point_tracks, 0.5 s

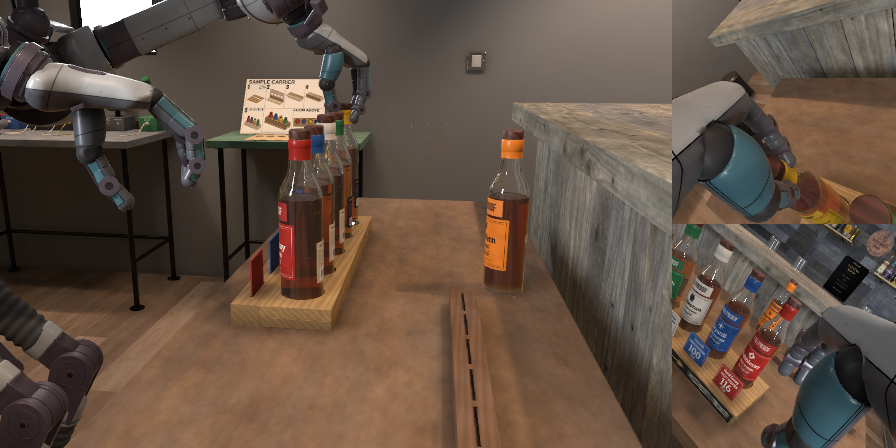R -218 -49 740, 33 89 31, 91 -39 14, 60, tips 21 18 153, 30 98 155, 6 98 155. L 17 -210 1171, 1 97 25, -78 16 -60, 16, tips 21 -38 153, 30 -73 154, 5 -77 154. Camera 335, 0 -97 -25
0: (109.6, 86.5, 0.703)
1: (122.1, 194.7, 0.735)
2: (185.3, 169.6, 0.746)
3: (0.021, 0.018, 0.153)
4: (0.030, 0.098, 0.155)
5: (0.006, 0.098, 0.155)
10: (343.3, 47.4, 1.141)
11: (336.4, 113.4, 1.160)
12: (351.0, 112.3, 1.182)
13: (0.021, -0.038, 0.153)
14: (0.030, -0.073, 0.154)
15: (0.005, -0.077, 0.154)

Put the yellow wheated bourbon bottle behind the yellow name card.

0: (109.0, 86.2, 0.703)
1: (121.6, 194.5, 0.735)
2: (184.9, 169.3, 0.746)
4: (0.030, 0.099, 0.155)
10: (343.1, 48.4, 1.142)
11: (339.3, 114.1, 1.165)
12: (348.0, 113.5, 1.178)
13: (0.025, -0.070, 0.141)
14: (0.029, -0.053, 0.146)
15: (0.006, -0.064, 0.148)
